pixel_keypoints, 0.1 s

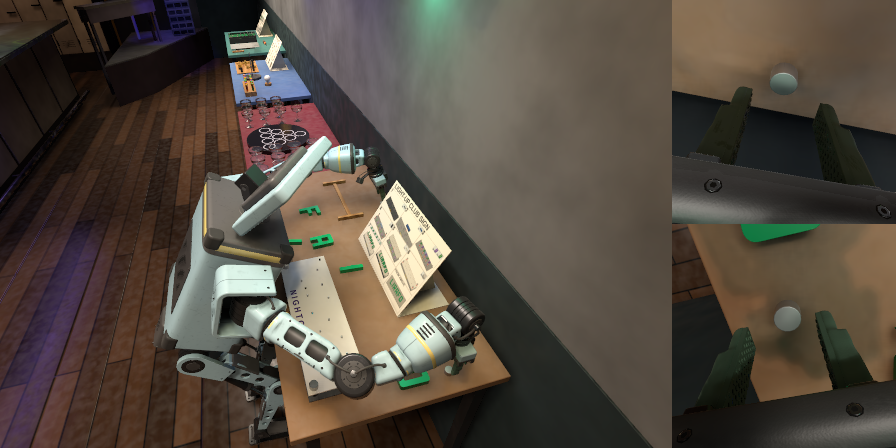R 323 390 1038, 1 79 62, -26 -59 76, 47. L 210 -137 1703, 27 71 65, -26 -60 76, 47. Base. Camera 1018, -2 -78 -62

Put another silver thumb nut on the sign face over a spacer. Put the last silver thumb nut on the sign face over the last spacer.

R620666501 L539425500
